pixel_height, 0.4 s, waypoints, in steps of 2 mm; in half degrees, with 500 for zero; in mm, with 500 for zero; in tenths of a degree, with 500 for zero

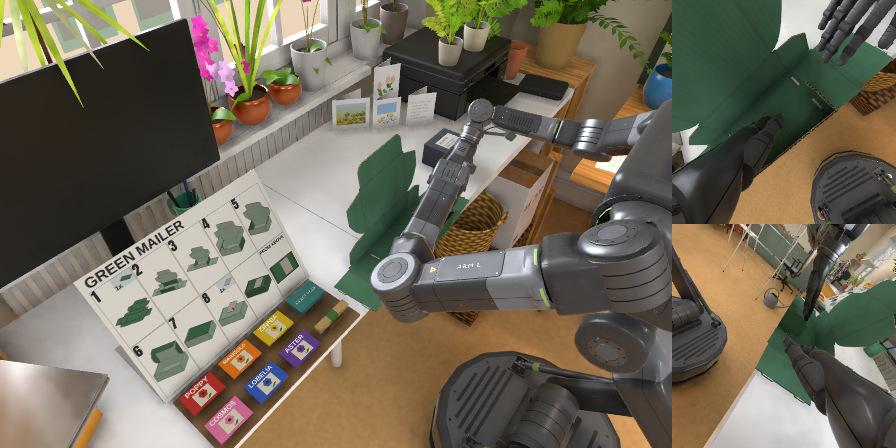R 339 862 1049, -5 100 -6, -62 -7 -78, 29, tips 56 104 74, 27 141 100, 4 154 102, -17 145 97, -40 123 85. L 246 829 779, 37 87 -32, 66 -49 -57, 29, tips 56 -104 74, 27 -144 97, 4 -153 102, -18 -145 97, -40 -123 85. Base. Camera 1609, -1 69 72, 100 2 0

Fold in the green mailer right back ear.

R454184375502501498501t501500500i500503496m500501499r500500500l500500500 L441248387496500496485t500500500i500501500m500511511r500500500l500500500 B500500500
